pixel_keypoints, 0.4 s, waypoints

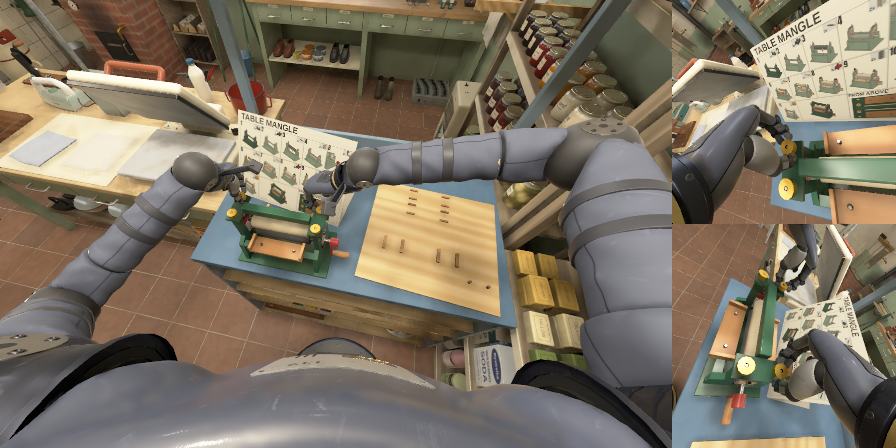R -41 -40 639, 0 52 85, -85 -45 28, 21, tips 15 28 124, 24 63 126, 7 65 126, -10 40 66, -22 39 59. L -266 -82 664, 0 53 85, 22 83 -52, 20, tips 15 -29 125, 24 -64 126, 6 -64 125, -10 -40 66, -21 -39 59. Base. Camera 747, 0 -52 -85

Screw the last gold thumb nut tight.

R481431502487481502482473499t501513497i499492497m499492497r500500497l501500498 L386406498403460505405449492t501489497i498507498m500505499r500500497l500499498 B500500499
